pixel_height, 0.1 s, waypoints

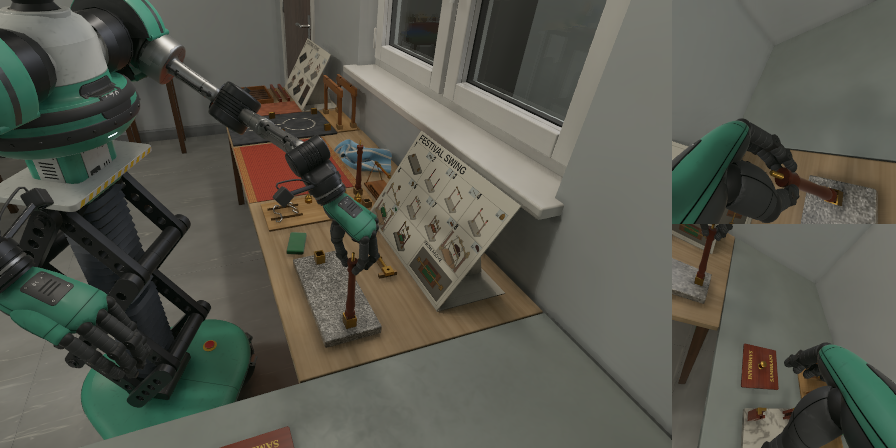R -305 439 335, 0 100 0, 99 0 -15, 96, tips 15 -12 123, 21 106 124, 4 106 125, -13 107 122, -28 104 102. L 37 504 581, 1 100 0, -85 1 52, 12, tips 14 -32 124, 24 -59 125, 6 -60 125, -10 -43 56, -22 -42 51. Base. Camera 697, 1 58 82, 100 -1 0

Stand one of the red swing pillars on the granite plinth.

R101346257 L351264189500499500488t502480493i498510497m500510496r500500500l500500500 B500501500
